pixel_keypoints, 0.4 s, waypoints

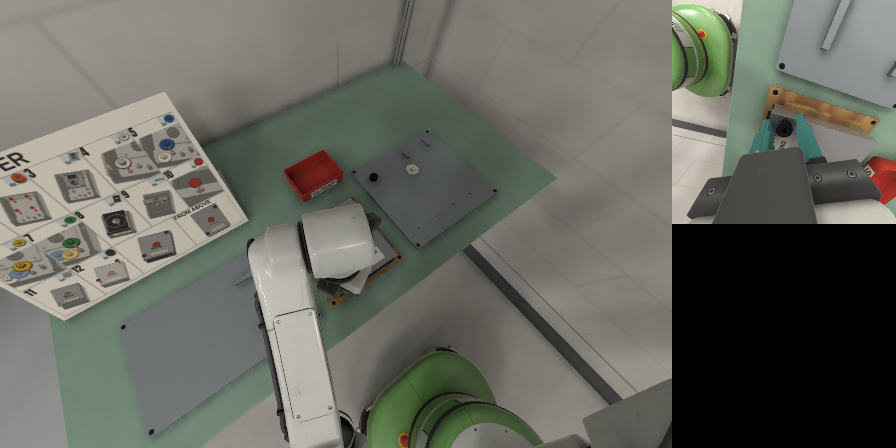R 5 114 484, 1 43 90, -89 -41 20, 33. Base. Head -34 64. Camera 540, 0 -44 -90

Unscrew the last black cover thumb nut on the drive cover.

R502558499509599491494568507 B500500500
